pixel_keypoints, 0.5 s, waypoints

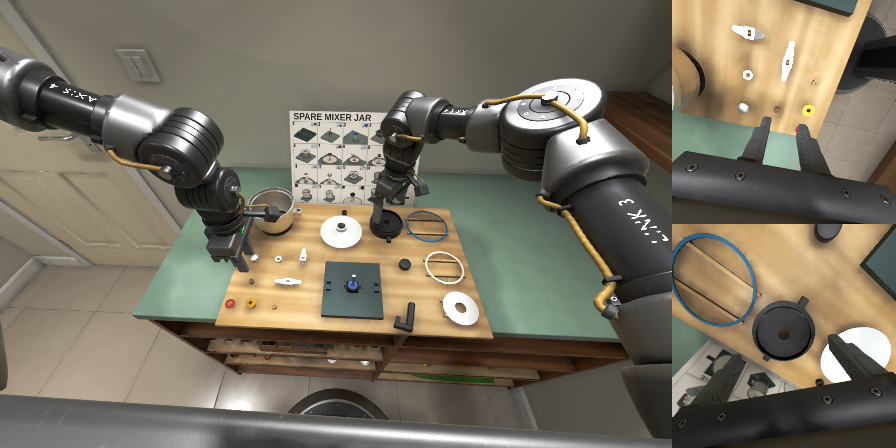R 157 -48 724, 0 64 77, -69 55 -46, 110. L -203 79 552, 0 65 76, -4 76 -65, 34. Base. Camera 616, 0 -65 -76

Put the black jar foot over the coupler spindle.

R557449557561475549537509552 L392499500406566500413536500 B500500500
